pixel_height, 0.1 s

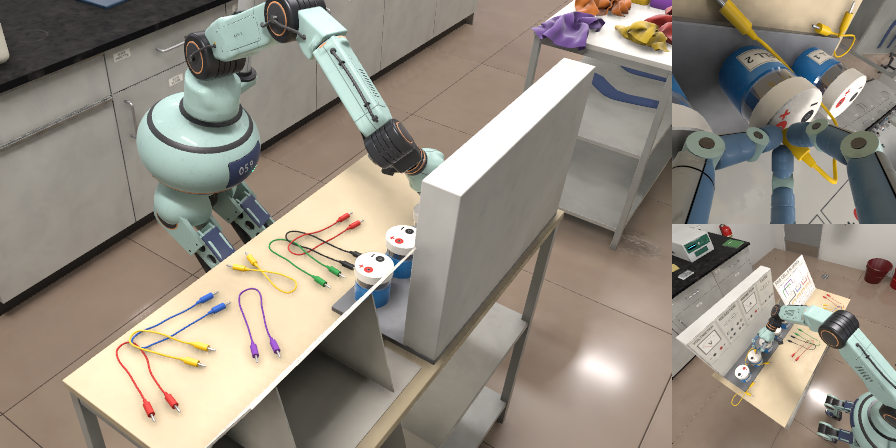R 269 866 1263, 60 68 42, 54 -73 41, 7, tips 0 -10 143, 11 5 144, -11 5 144. Base. Camera 984, 1 61 79, 100 -2 0

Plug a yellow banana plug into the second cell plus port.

R449186117500500500493t500500500i496499498m505499498 B500500500
